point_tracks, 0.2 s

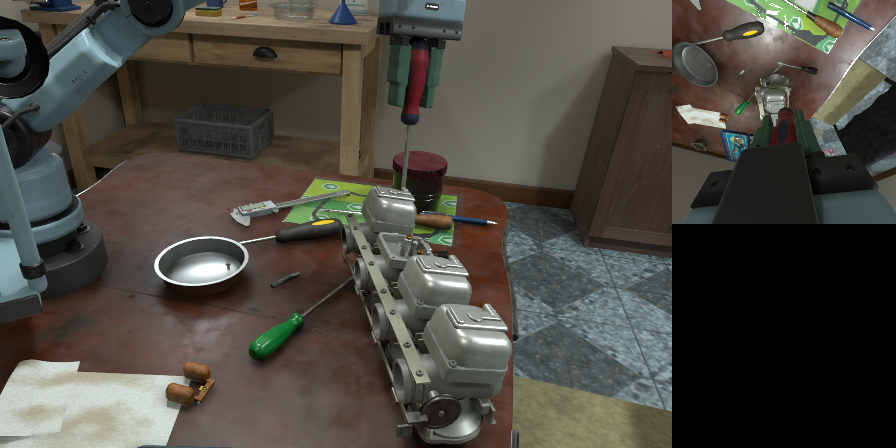R 97 -165 660, -8 95 32, 94 -4 35, 32. Camera 424, 3 -88 -48
0: (422.1, -4.3, 0.622)
1: (392.1, 95.2, 0.651)
2: (427.2, 97.1, 0.669)

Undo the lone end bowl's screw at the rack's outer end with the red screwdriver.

0: (421.5, -4.6, 0.621)
1: (393.3, 94.4, 0.664)
2: (425.6, 97.4, 0.658)
